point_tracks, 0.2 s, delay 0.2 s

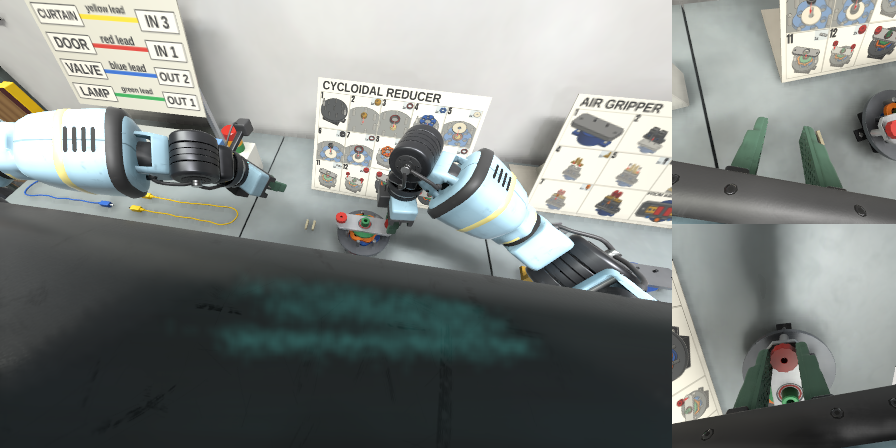R 130 -3 568, 0 54 84, -7 84 -54, 26. L -148 -99 580, 38 3 93, 78 53 -33, 35. Base. Camera 1429, 0 -54 -84
0: (402.3, 188.3, 0.467)
1: (389.7, 213.9, 0.581)
2: (390.8, 230.3, 0.556)
10: (235.8, 170.4, 0.469)
11: (281.7, 187.2, 0.571)
12: (265.7, 176.5, 0.589)
base: (0.000, 0.000, 0.000)

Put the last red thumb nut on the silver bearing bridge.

0: (401.9, 188.5, 0.470)
1: (390.0, 218.4, 0.576)
2: (389.9, 225.5, 0.565)
10: (235.8, 170.1, 0.469)
11: (281.7, 187.0, 0.571)
12: (265.8, 176.3, 0.589)
